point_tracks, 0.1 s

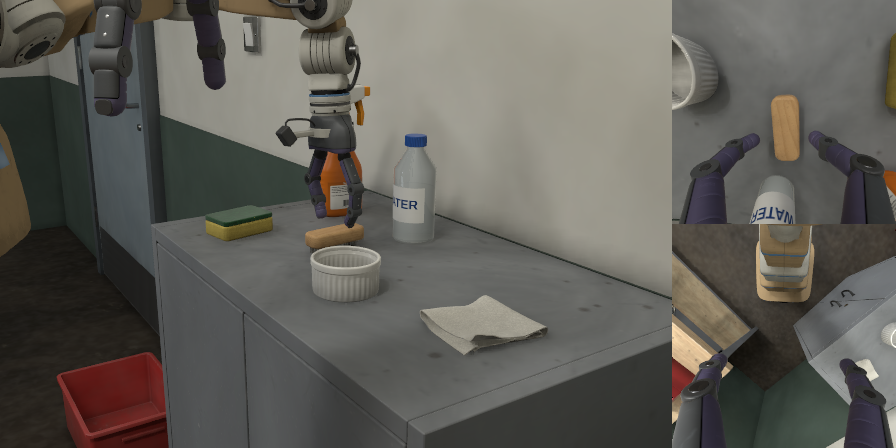R -107 -94 465, 0 96 28, 23 -28 93, 126, tips 0 -74 146, 0 74 147. L -1 -16 1071, 4 97 24, -57 -18 80, 56, tips 0 36 146, 0 -36 146. Camera 349, 0 -96 -28
0: (155.9, -125.6, 0.431)
1: (110.3, 88.7, 0.397)
2: (213.1, 68.9, 0.533)
3: (0.000, -0.074, 0.146)
4: (0.000, 0.074, 0.147)
10: (330.3, 131.9, 1.041)
11: (319.9, 208.3, 1.101)
12: (349.0, 216.6, 1.040)
13: (0.000, 0.036, 0.146)
14: (0.000, -0.036, 0.146)

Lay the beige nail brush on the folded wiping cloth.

0: (155.9, -125.6, 0.431)
1: (110.1, 88.5, 0.397)
2: (213.0, 68.9, 0.533)
10: (331.1, 146.8, 1.048)
11: (320.4, 221.4, 1.109)
12: (349.5, 230.9, 1.048)
13: (0.000, 0.037, 0.146)
14: (0.000, -0.037, 0.146)
